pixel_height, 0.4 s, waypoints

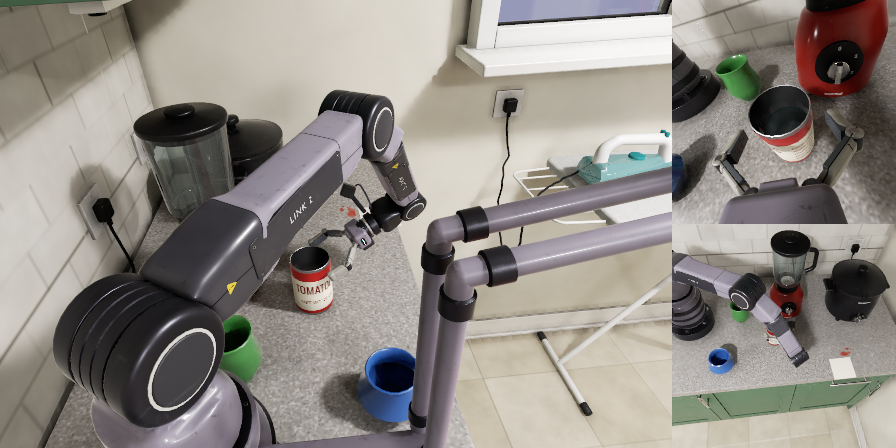R -57 514 622, -84 42 -34, -38 0 93, 92. Camera 610, -3 57 82, 100 5 0

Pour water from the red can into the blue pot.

R307277063500500500500
